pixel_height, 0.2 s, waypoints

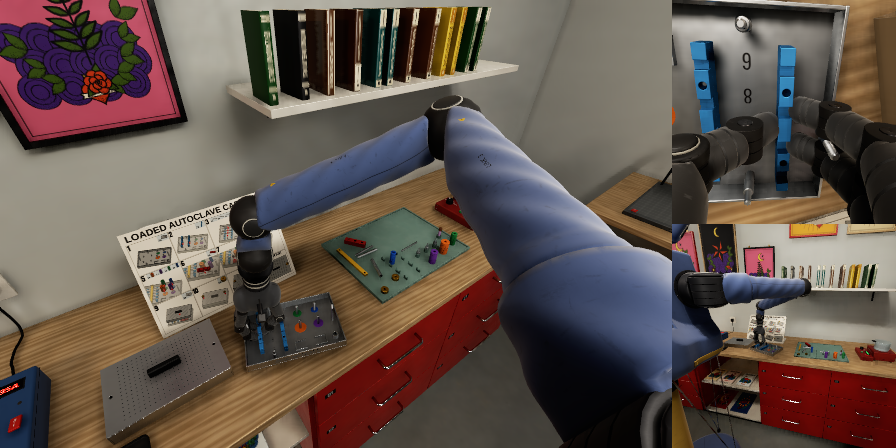R -205 709 500, -11 99 0, -96 -11 -27, 4, tips 0 -14 177, 15 13 178, -15 13 178. Base. Camera 755, 0 59 81, 100 0 0

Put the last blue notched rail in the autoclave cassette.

R259329043500500500496t500515494i500488495m500489496 B500500500
